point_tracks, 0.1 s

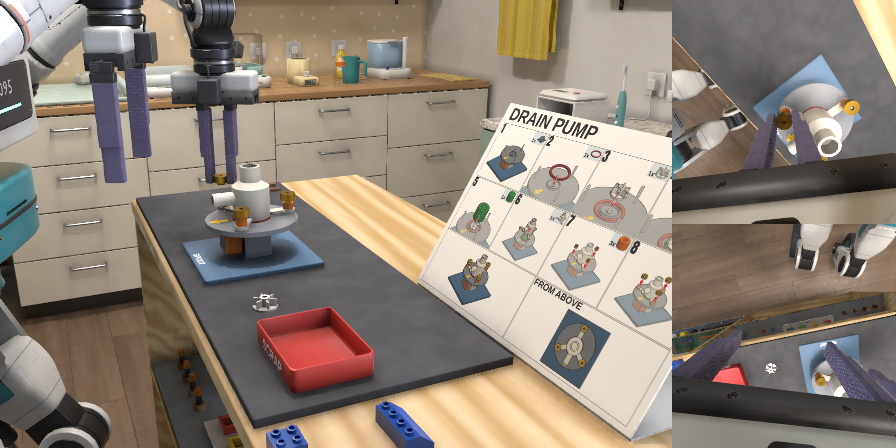R -266 -83 873, 0 95 32, -4 -32 95, 128. L -188 -80 1107, 1 95 32, 99 3 -10, 23. Camera 416, 0 -95 -32
0: (118.6, 63.2, 0.835)
1: (113.3, 172.7, 0.803)
2: (141.5, 146.3, 0.943)
10: (215.4, 100.2, 1.069)
11: (233.1, 174.4, 1.105)
12: (207.1, 173.9, 1.109)

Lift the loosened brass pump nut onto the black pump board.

0: (118.6, 63.1, 0.835)
1: (113.3, 172.7, 0.803)
2: (141.5, 146.2, 0.944)
10: (213.4, 99.2, 1.073)
11: (223.8, 173.2, 1.109)
12: (212.3, 172.5, 1.114)
